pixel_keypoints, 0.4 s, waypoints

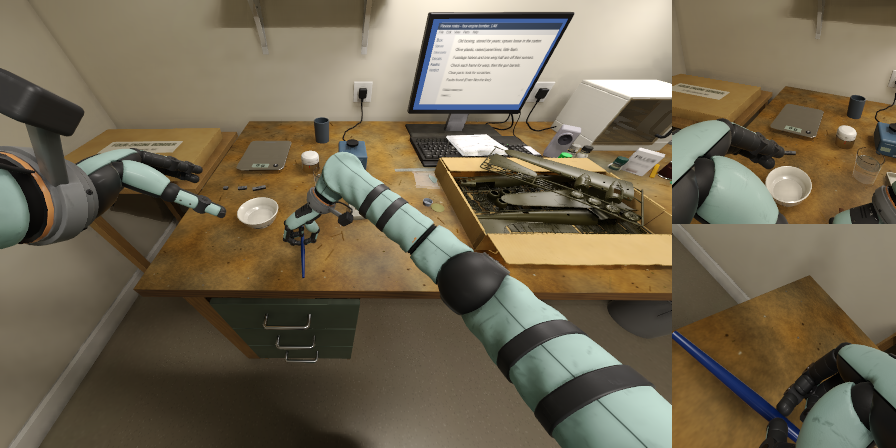R -82 50 542, 1 75 66, -100 7 -6, 0, tips 15 29 90, 16 47 91, 5 37 56. L -162 -43 274, 59 14 80, 62 56 -55, 81, tips 13 10 103, 18 -89 104, 3 -89 105. Camera 451, 0 -69 -72

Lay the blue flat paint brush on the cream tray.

R458465487471526489459527488t500503499i501497499m500500499 L209389500381479500357420500
